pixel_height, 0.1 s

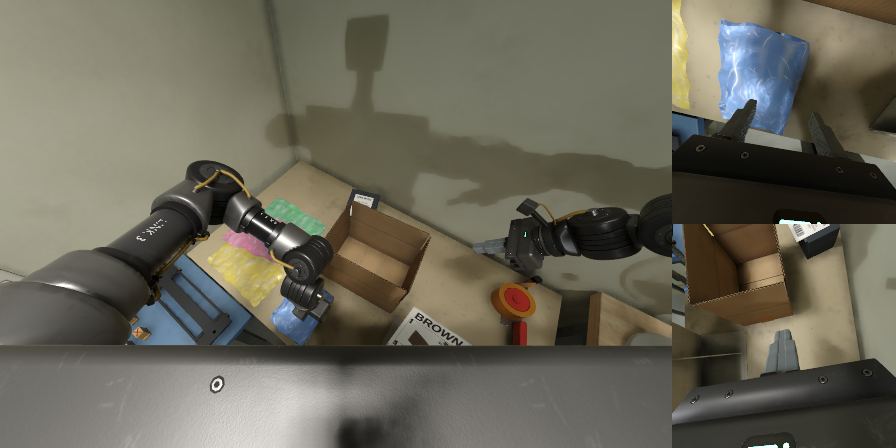R 364 506 267, -50 82 29, 50 0 86, 0. L -71 687 158, 0 100 0, 84 0 -54, 72. Base. Head 0 56. Camera 784, 0 83 56, 100 0 0

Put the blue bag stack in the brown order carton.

R479247278500500500501 L312311077500501500500 B500500500 E501500
